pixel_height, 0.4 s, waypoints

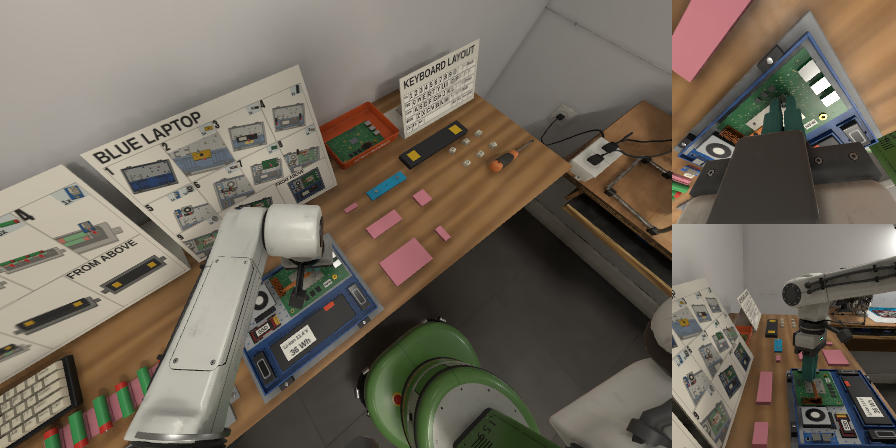R -55 526 110, 0 100 -1, 100 0 8, 7. Base. Head -35 68. Camera 569, 0 93 38, 100 0 0

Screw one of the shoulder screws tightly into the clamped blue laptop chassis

R312263042501607500493 B500500500
